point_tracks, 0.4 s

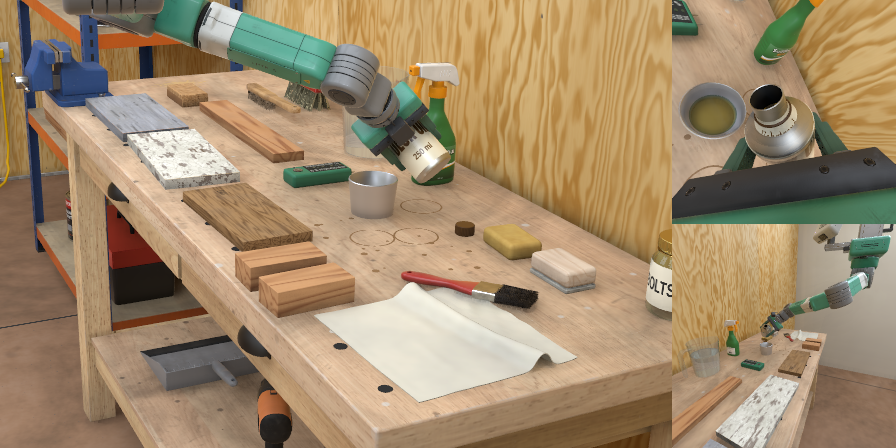R 132 -125 1804, 50 43 76, 75 -65 -12, 66. Camera 647, 3 -93 -36
0: (381.4, 109.9, 1.714)
1: (395.5, 164.0, 1.810)
2: (435.2, 129.4, 1.799)

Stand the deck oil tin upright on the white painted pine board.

0: (374.7, 114.1, 1.722)
1: (399.9, 167.0, 1.810)
2: (430.7, 132.4, 1.802)
